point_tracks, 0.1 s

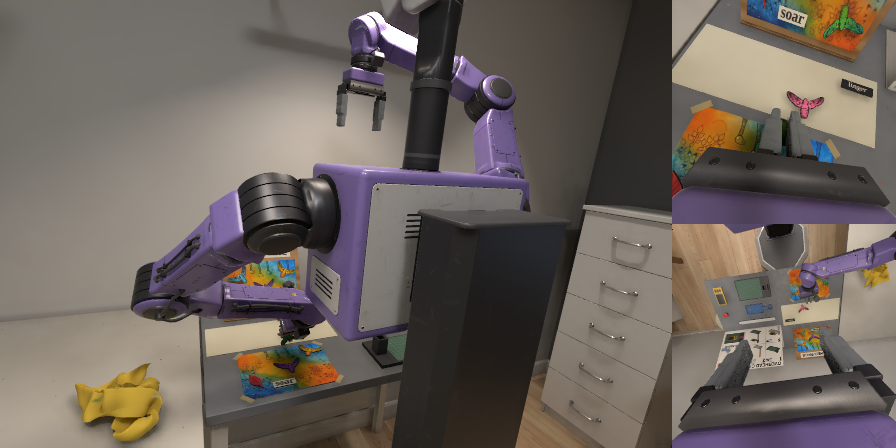R 59 -253 823, -8 98 20, -89 2 -45, 94. L -143 311 940, -43 55 71, 84 -4 54, 13. Base. Camera 560, 8 -98 -21
0: (363.0, 72.1, 0.799)
1: (377.2, 125.5, 0.849)
2: (338.4, 120.2, 0.798)
10: (300.2, 316.1, 0.855)
11: (290.7, 329.3, 0.949)
12: (280.2, 331.8, 0.932)
base: (0.000, 0.000, 0.000)

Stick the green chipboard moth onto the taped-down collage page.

0: (363.1, 72.2, 0.799)
1: (377.3, 125.5, 0.849)
2: (338.5, 120.2, 0.798)
10: (325.4, 331.2, 0.803)
11: (308.1, 344.6, 0.891)
12: (299.8, 347.7, 0.874)
